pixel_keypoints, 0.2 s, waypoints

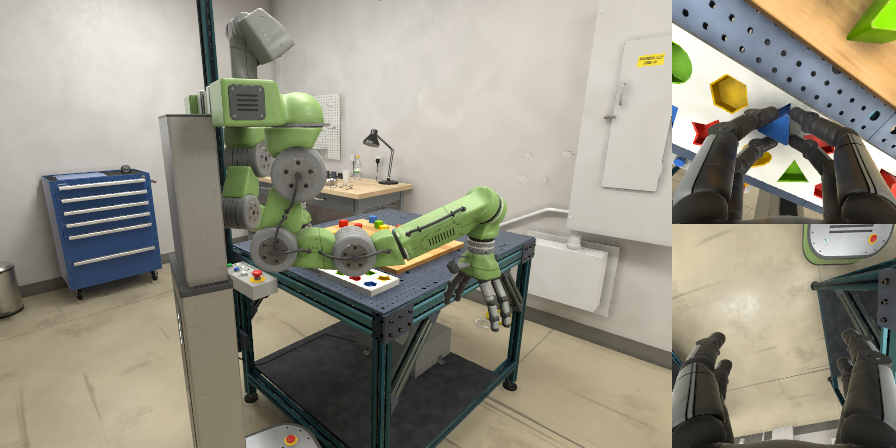R 331 206 913, 1 97 25, -46 -22 86, 126, tips 18 -74 147, 18 74 147, -18 74 147, -18 -74 147. L -147 83 1596, 3 95 30, 95 6 -29, 11, tips 18 13 146, 18 -14 146, -18 -14 145, -18 13 146. Base. Camera 523, -1 -97 -25

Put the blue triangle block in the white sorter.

R641556500 L463487500469528499460527501t500503500i500497500m500497500r500503500 B500500500
